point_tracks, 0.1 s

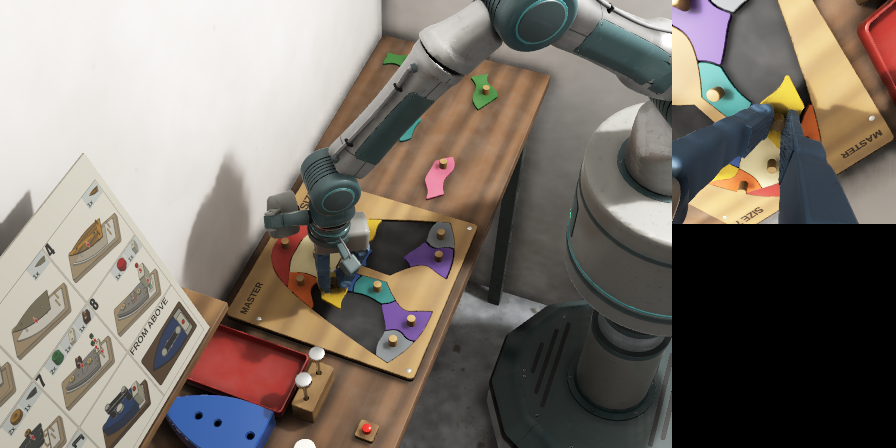R -12 95 1570, -1 63 77, -99 12 -12, 13. Camera 1336, -5 -63 -78
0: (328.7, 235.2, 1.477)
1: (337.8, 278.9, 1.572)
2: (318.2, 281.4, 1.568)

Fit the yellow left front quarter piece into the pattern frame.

0: (327.1, 242.3, 1.471)
1: (334.8, 286.5, 1.565)
2: (317.5, 287.6, 1.563)
